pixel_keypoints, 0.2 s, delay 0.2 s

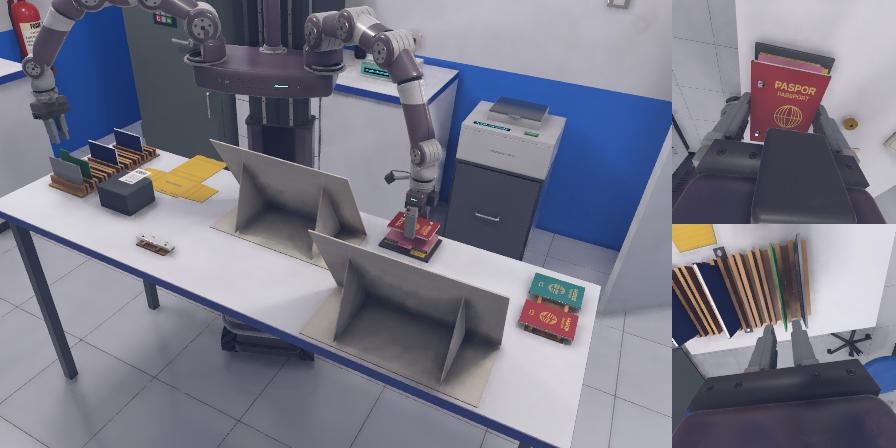R -863 -271 1706, 4 85 52, -47 48 -74, 24. L 224 2 1522, -2 83 56, -49 48 -73, 87. Base. Camera 915, 3 -83 -56

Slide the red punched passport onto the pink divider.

R213314500 L584446502571514504585489499 B500500500
